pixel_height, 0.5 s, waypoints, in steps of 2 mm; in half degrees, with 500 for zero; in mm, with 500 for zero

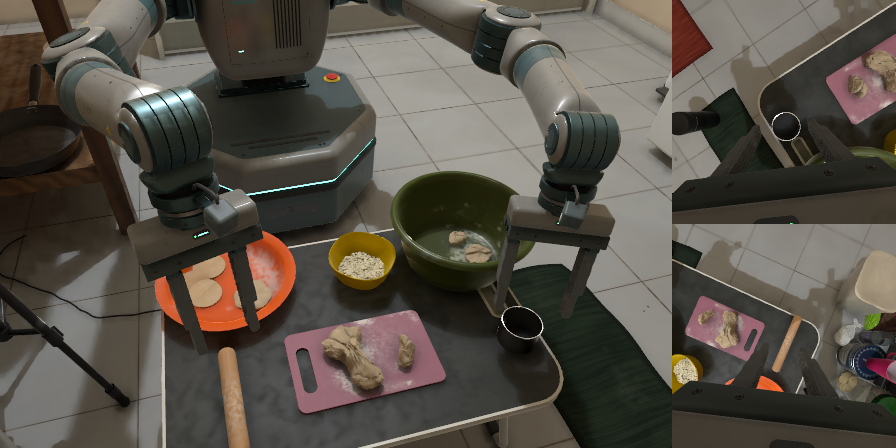R -131 520 372, 11 98 -19, -86 0 -51, 56. L 300 611 488, -4 97 -22, -99 0 17, 86. Camera 964, 0 68 73, 100 -1 0

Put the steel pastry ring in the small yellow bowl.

R224330222499500500500 L523321152500500500500
